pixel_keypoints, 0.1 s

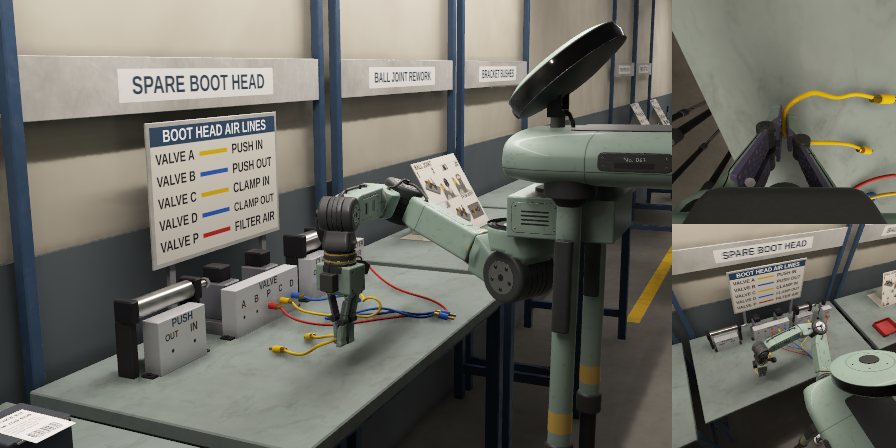R 12 222 1649, 2 98 18, -79 -10 61, 4. Base. Camera 576, -2 -98 -18

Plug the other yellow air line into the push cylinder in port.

R504600491509689493501687489 B500500500
